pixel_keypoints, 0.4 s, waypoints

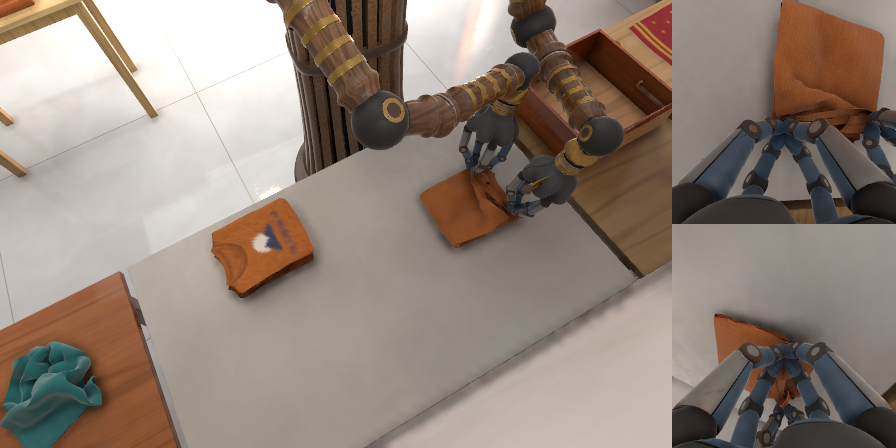R 383 -163 1200, -15 66 73, 98 21 0, 4, tips 0 -8 178, 9 1 178, -2 15 176, -16 2 177. L 472 -46 1137, -28 48 83, -94 -32 -13, 0, tips 0 10 179, 9 -2 178, -3 -9 178, -14 -1 172. Base. Camera 1855, -7 -42 -90

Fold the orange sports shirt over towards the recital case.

R653359499633411499638412499t500522485i469499476m502472481r530498479 L708435500t500475483i468502476m503530477r517501489
